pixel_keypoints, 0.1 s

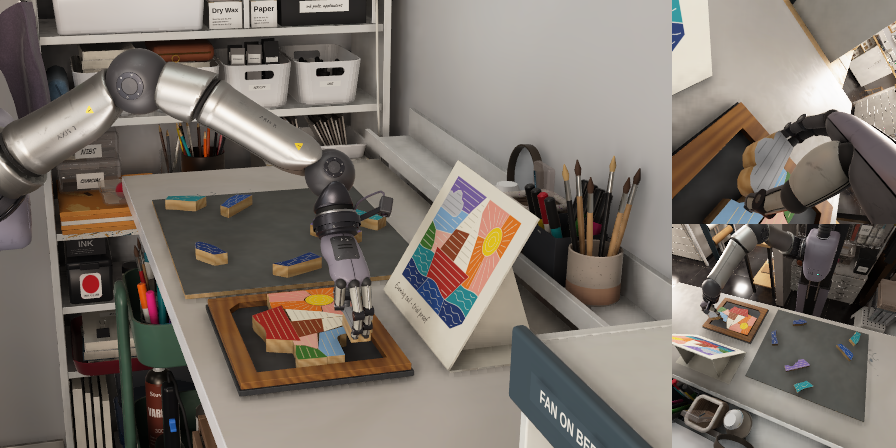R 23 129 1506, -3 92 38, 25 38 -89, 61, tips 13 2 105, 20 76 105, 6 75 105, -8 35 47. Base. Camera 675, 0 -95 -32

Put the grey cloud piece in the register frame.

R518522501508625497522658505t501511500i499494500m500494500r500500500 B500500500
